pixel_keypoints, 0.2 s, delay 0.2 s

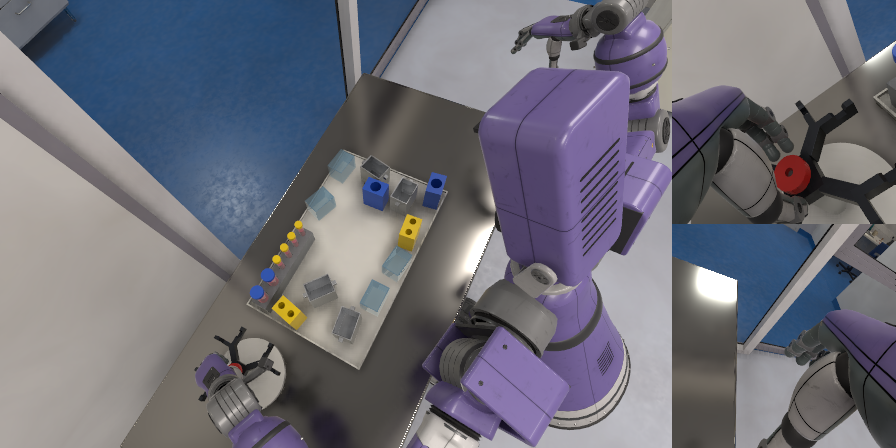R 487 -400 943, 11 40 91, -56 -73 39, 96, tips 15 -12 123, 21 106 124, 4 106 125, -12 107 122. L -230 329 851, 11 41 91, 85 42 -30, 44, tips 15 -17 124, 24 -77 125, 6 -77 125, -10 -40 66. Base. Camera 1030, -11 -40 -91

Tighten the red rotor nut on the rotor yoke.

R715192500t500500500i500500500m500500500r500500500 L374713501410711514382725489t500500499i499500500m500500500r500500499 B500500500
